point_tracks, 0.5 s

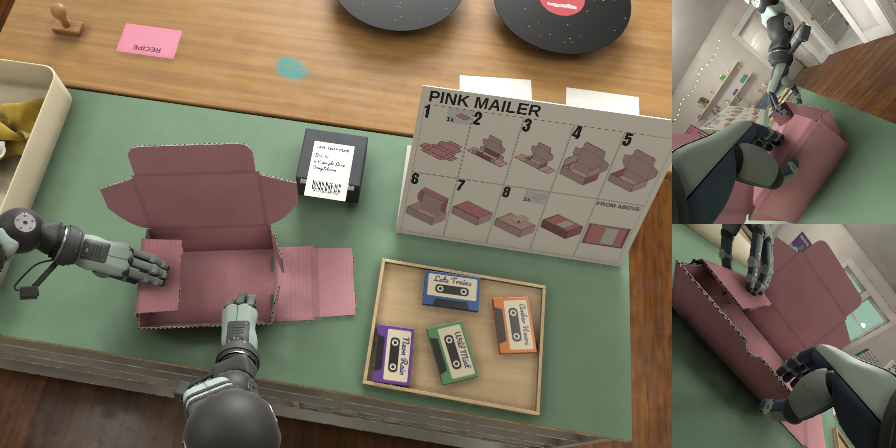R -164 168 1062, -2 13 99, -4 -99 13, 35, tips 13 15 105, 17 62 105, 3 63 105, -11 64 102. L -342 94 1071, 29 41 87, -95 -1 32, 40, tips 15 -36 101, 16 -87 105, 4 -88 107, -11 -90 102. Base. Camera 1100, 1 -38 -92
0: (227.8, 324.0, 0.943)
1: (239.0, 338.1, 1.059)
2: (238.4, 305.5, 1.066)
3: (0.013, 0.015, 0.105)
4: (0.017, 0.062, 0.105)
5: (0.003, 0.063, 0.105)
6: (-0.011, 0.064, 0.102)
10: (91.7, 252.4, 0.967)
11: (120.7, 277.4, 1.080)
12: (150.2, 278.8, 1.061)
13: (0.015, -0.036, 0.101)
14: (0.016, -0.087, 0.105)
15: (0.004, -0.088, 0.107)
16: (-0.011, -0.090, 0.102)
base: (0.000, 0.000, 0.000)

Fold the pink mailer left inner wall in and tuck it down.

0: (228.6, 325.7, 0.942)
1: (239.7, 334.9, 1.058)
2: (239.2, 311.6, 1.063)
3: (0.013, 0.024, 0.105)
4: (0.017, 0.054, 0.105)
5: (0.003, 0.054, 0.105)
6: (-0.011, 0.055, 0.102)
10: (92.2, 252.4, 0.967)
11: (121.4, 277.5, 1.080)
12: (150.1, 278.8, 1.062)
13: (0.015, -0.037, 0.101)
15: (0.003, -0.087, 0.106)
16: (-0.010, -0.090, 0.102)
